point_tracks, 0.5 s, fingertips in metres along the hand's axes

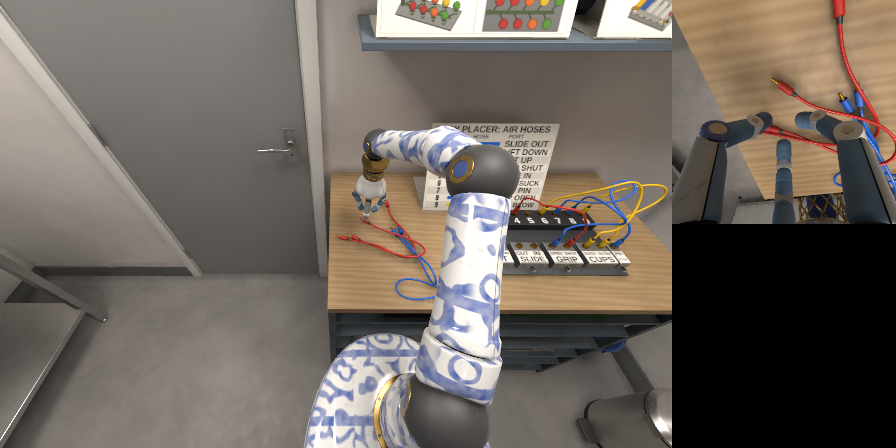R 101 -44 875, -2 63 78, 74 53 -41, 30, tips 0 -23 147, 20 11 146, -20 12 147. Base. Head 0 50. Camera 735, 0 -64 -77
0: (370.7, 181.9, 0.782)
1: (360.1, 205.5, 0.885)
2: (372.3, 213.5, 0.865)
3 thumb: (0.000, -0.023, 0.147)
4 index: (0.020, 0.011, 0.146)
5 middle: (-0.020, 0.012, 0.147)
base: (0.000, 0.000, 0.000)
head: (0.000, 0.873)

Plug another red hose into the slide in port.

0: (371.7, 190.2, 0.801)
1: (361.1, 212.3, 0.905)
2: (373.1, 220.3, 0.884)
